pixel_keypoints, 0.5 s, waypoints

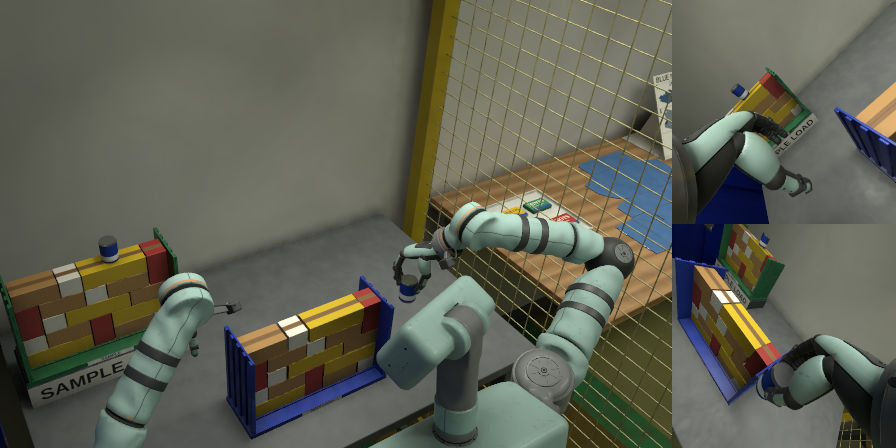R 149 123 1411, -15 87 47, -77 -40 50, 27, tips 13 20 104, 17 59 105, 3 59 105. L -273 206 1263, 1 79 61, 52 52 -68, 62, tips 13 -2 105, 18 -76 106, 3 -76 105. Base. Camera 1188, 5 -82 -58

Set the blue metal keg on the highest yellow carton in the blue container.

R529505484522587487512574485t501514497i500490498m500496498 L340596500359690498341645501t500500500i500499500m500500500 B500500500
